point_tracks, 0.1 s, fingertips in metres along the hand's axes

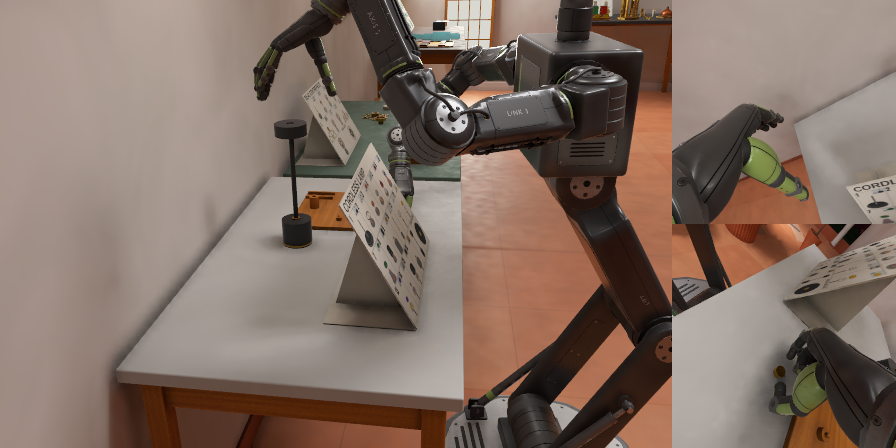R 196 -20 1796, 3 92 39, -5 39 -92, 23, tips 17 22 107, 16 75 108, 6 44 74, -10 40 66, -22 39 59. L -66 -231 1106, 4 92 39, 100 -2 -5, 96, tips 15 12 123, 21 -106 124, 4 -106 125, -13 -107 122, -28 -104 102. Base. Camera 708, -3 -92 -40
0: (405.2, 175.2, 1.749)
1: (404.4, 212.9, 1.815)
2: (405.1, 218.7, 1.776)
3 thumb: (0.017, 0.022, 0.107)
4 index: (0.016, 0.075, 0.108)
5 middle: (0.006, 0.044, 0.074)
6 ring: (-0.010, 0.040, 0.066)
7 little: (-0.022, 0.039, 0.059)
10: (292.4, 17.2, 1.059)
11: (330.2, 88.8, 1.104)
12: (263.4, 90.6, 1.109)
13 thumb: (0.015, 0.012, 0.123)
14 index: (0.021, -0.106, 0.124)
15 middle: (0.004, -0.106, 0.125)
16 ring: (-0.013, -0.107, 0.122)
17 little: (-0.028, -0.104, 0.102)
base: (0.000, 0.000, 0.000)

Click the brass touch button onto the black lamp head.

0: (405.2, 178.5, 1.752)
1: (404.4, 216.2, 1.817)
2: (405.1, 221.7, 1.780)
3 thumb: (0.017, 0.023, 0.106)
4 index: (0.017, 0.071, 0.107)
5 middle: (0.007, 0.043, 0.074)
6 ring: (-0.010, 0.040, 0.065)
7 little: (-0.021, 0.039, 0.059)
10: (292.5, 17.1, 1.059)
11: (330.2, 88.7, 1.103)
12: (263.5, 90.5, 1.109)
